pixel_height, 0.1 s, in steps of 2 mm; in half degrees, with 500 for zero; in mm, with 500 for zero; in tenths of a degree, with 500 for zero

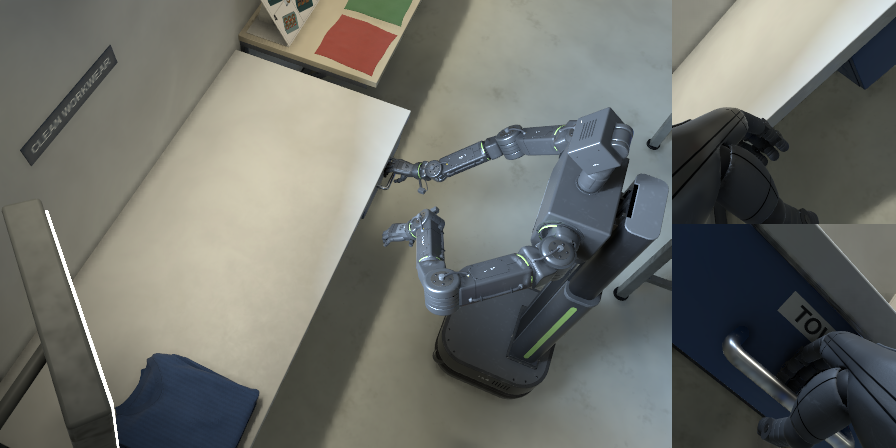R 270 1961 1303, -37 92 15, -84 -40 36, 30, tips 13 18 104, 18 61 105, 4 60 105, -10 62 102, -23 63 92. L 260 1746 917, 13 99 -5, 91 -14 -39, 58, tips 12 -4 104, 18 -75 105, 4 -74 105, -10 -75 102, -23 -77 91. Base. Camera 2641, 3 87 49, 100 -3 0

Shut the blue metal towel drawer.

R389171356500500499505t500500500i500500500m500511500r500500500l500500500 L399240447500500500501t500501500i500500500r500500500l500500500 B500500500
